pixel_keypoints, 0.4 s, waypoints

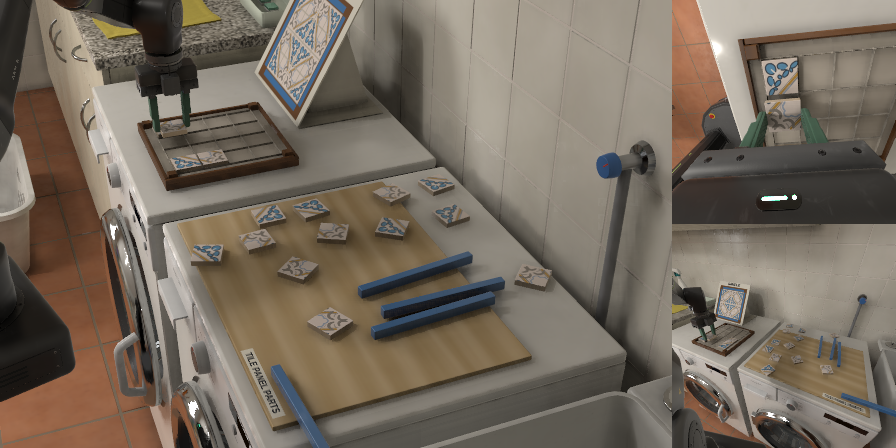R -322 -199 1936, 1 84 54, 93 -20 30, 48. Base. Camera 928, -1 -84 -54

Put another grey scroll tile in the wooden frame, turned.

R331266501322355502351347500 B500500500
